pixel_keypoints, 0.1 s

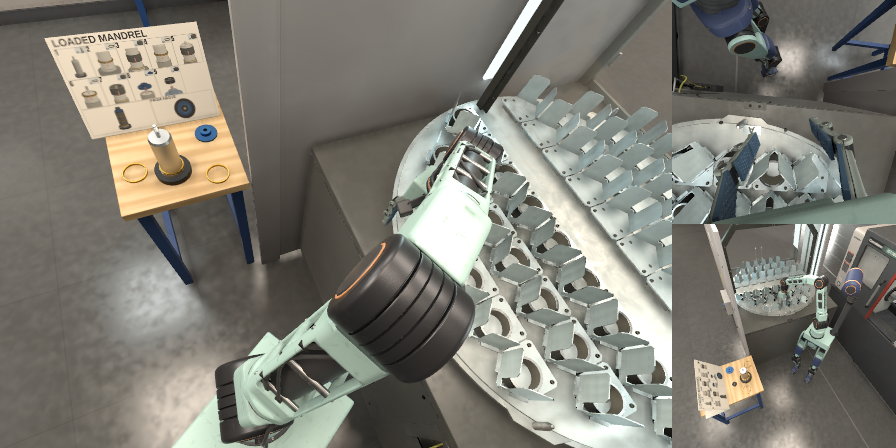R 154 21 800, -21 46 86, -69 -70 21, 87. Base. Camera 1032, 14 -46 -88

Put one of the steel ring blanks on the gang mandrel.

R603468517595535513562484515 B500500500
